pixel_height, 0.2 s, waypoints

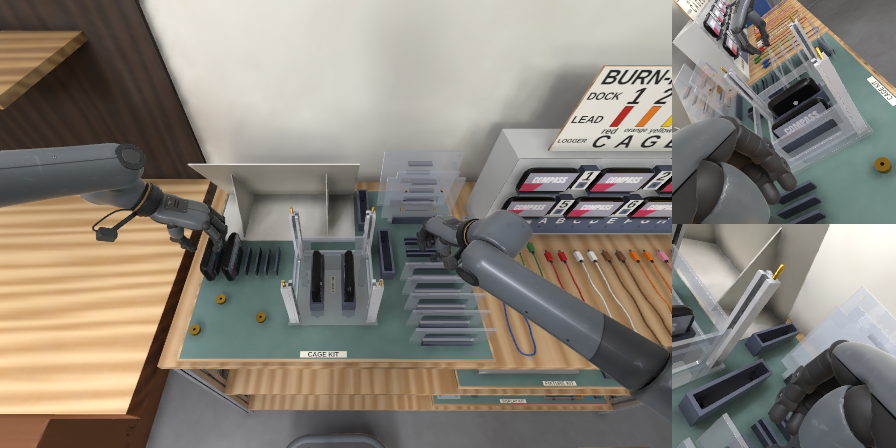R 223 614 406, -1 100 3, -39 -3 92, 18, tips 17 29 124, 25 64 124, 6 64 124, -14 64 121. L -290 562 387, 0 100 -1, -99 0 -17, 33, tips 16 -22 124, 26 -72 125, 6 -71 125, -15 -72 121. Base. Head -1 52. Camera 774, 0 78 62, 100 0 0

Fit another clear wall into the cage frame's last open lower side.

R436252146501522499501t500500499i500501500m500499500r500500500 L203244212500500500501t500500500i500500500m500499500r500500500 B500500500
